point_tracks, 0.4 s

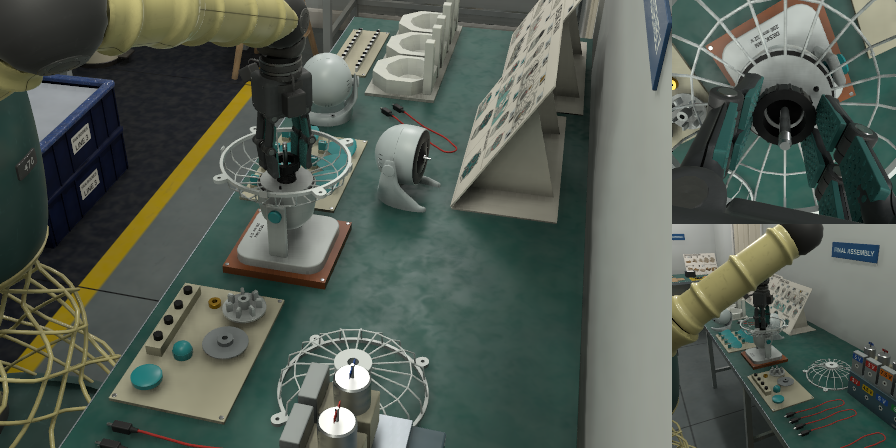R -81 -106 1316, 0 82 57, 86 -30 42, 45. Base. Camera 844, -1 -82 -57
0: (280.8, 87.4, 1.247)
1: (265.9, 161.7, 1.302)
2: (301.7, 151.0, 1.329)
base: (0.000, 0.000, 0.000)

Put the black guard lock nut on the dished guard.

0: (281.0, 91.1, 1.250)
1: (268.9, 164.2, 1.307)
2: (299.2, 155.1, 1.330)
